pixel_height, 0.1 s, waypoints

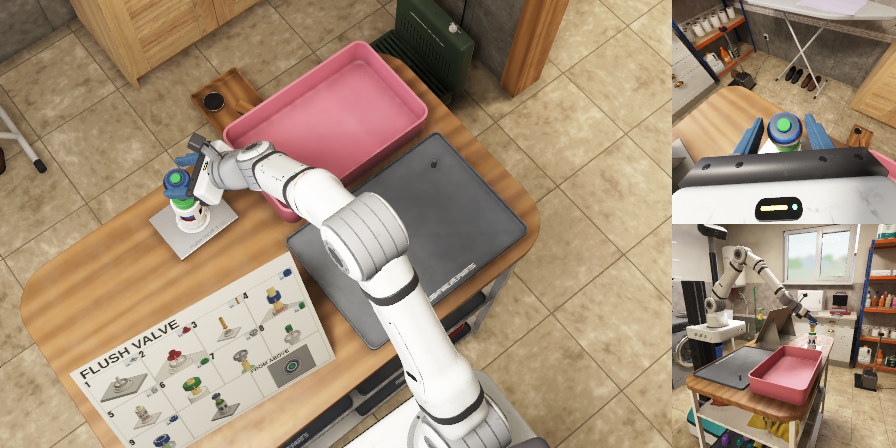R -322 1440 681, -78 60 19, 24 1 97, 59. Base. Camera 1654, -1 93 38, 100 2 0

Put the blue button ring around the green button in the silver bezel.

R194175244500500500500 B500500501
